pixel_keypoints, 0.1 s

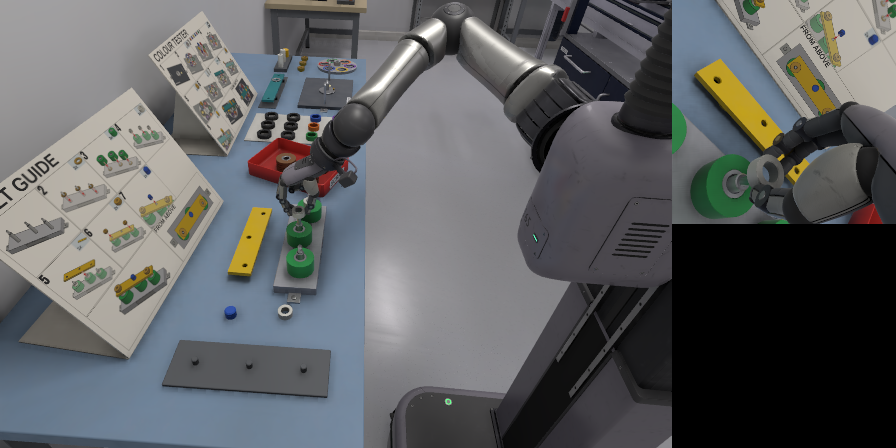R -72 -29 799, -3 76 64, -100 -7 4, 17, tips 13 24 104, 20 54 106, 6 53 105, -8 36 47. Base. Camera 1396, 3 -77 -64

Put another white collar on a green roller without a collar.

R460397504467478504456477504t501515496i498490497m500495498r500500500
